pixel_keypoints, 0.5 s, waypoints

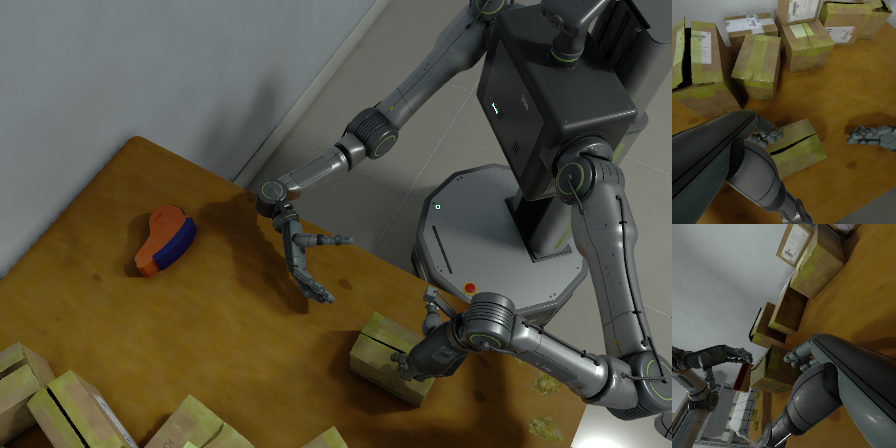R 2 99 1392, 92 28 -26, -34 92 -21, 114, tips 18 -13 147, 25 124 148, 5 125 149, -15 125 145, -33 123 122. L 157 212 1225, -10 -17 98, 48 -87 -10, 114, tips 18 13 147, 25 -124 148, 5 -125 149, -15 -125 145, -33 -123 122. Camera 2127, -3 -48 -87

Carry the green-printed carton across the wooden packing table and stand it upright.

R452541500t500500500 L619734487589636461586723493t500500500i500500500m500500500
